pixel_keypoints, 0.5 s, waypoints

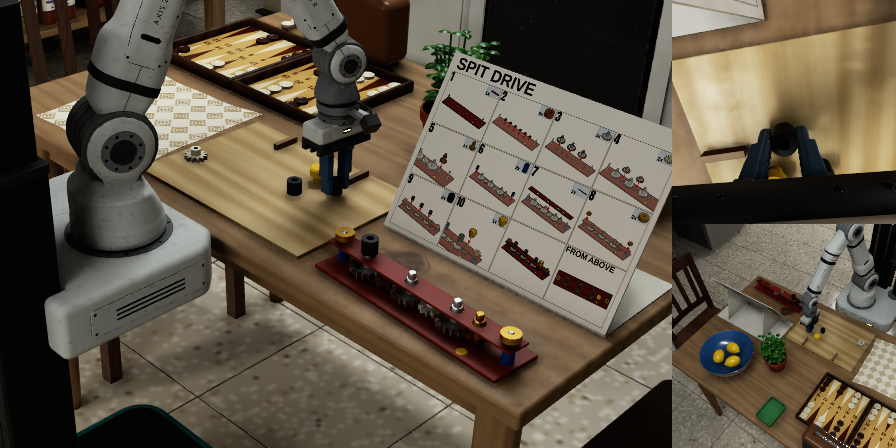R -2 -68 1873, -3 87 50, -75 31 -59, 25. Base. Camera 920, 3 -86 -50

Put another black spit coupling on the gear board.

R500350504511440506484455502 B500500500
